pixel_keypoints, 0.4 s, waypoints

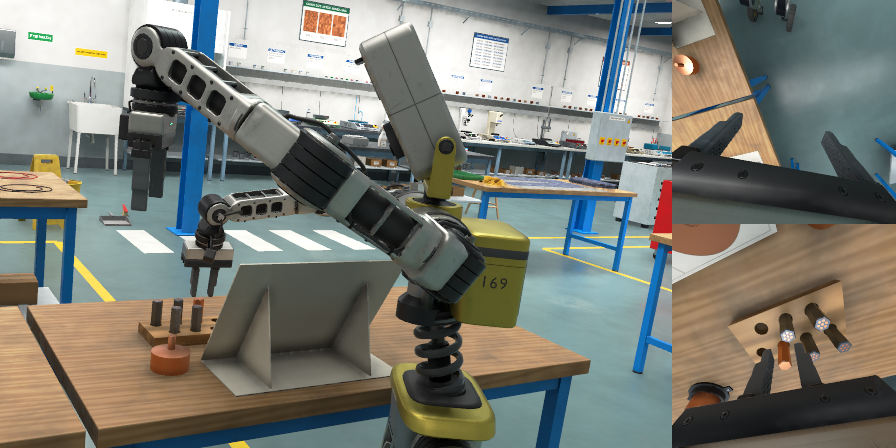R -317 158 1768, -20 91 36, -91 -3 -42, 30. L -272 -41 1079, -12 98 18, 5 19 -98, 110. Base. Camera 637, 12 -98 -18

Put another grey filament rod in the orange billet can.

R370538494373606495353606495 L319332500 B500500500
